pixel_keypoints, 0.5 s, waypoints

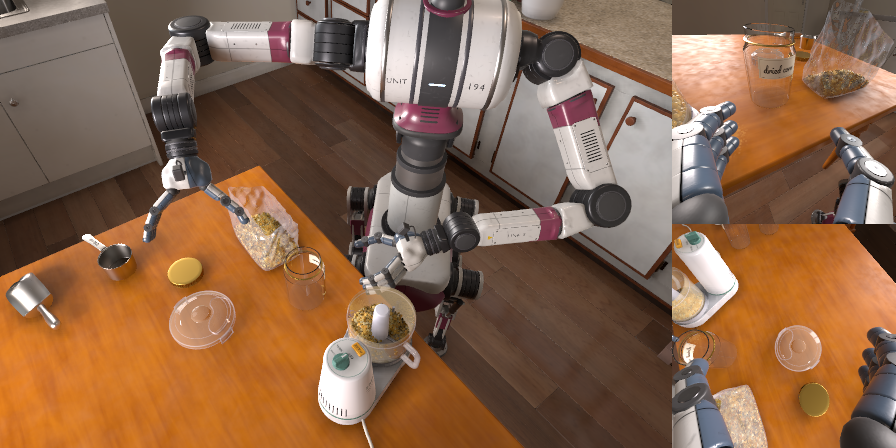R -276 13 922, 16 98 12, -96 18 -20, 126, tips 0 -94 133, 23 92 135, 0 92 135, -23 92 135. L 68 94 1092, -93 33 18, -12 -72 68, 109, tips 0 64 144, 23 -62 147, 0 -62 146, -23 -62 147. Camera 917, -1 -69 -73

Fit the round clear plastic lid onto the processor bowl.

R356504541395586539324588558t500499499i500502500m500502500r500502500 L576534500523529498532589502t500499500i500500500m500500500r500500500
